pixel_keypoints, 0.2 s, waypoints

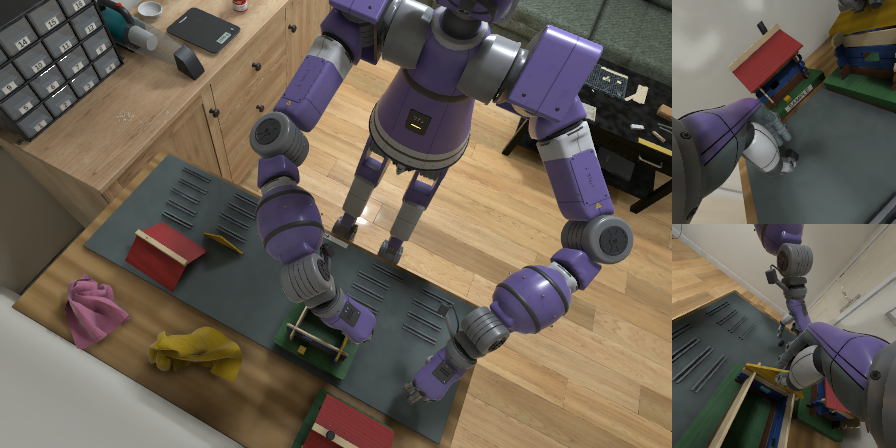R 35 220 826, -7 49 87, 89 42 -16, 0, tips 15 39 125, 24 53 125, 6 53 125, -10 42 56. L 181 358 884, -16 50 85, 65 -59 47, 27, tips 15 -26 124, 24 -68 125, 7 -68 126, -10 -40 66. Base. Camera 970, 11 -46 -88

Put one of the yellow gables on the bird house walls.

R522630504t501513496i498493498m500494497r500499501 L598719500t500500500i500500500r500500499
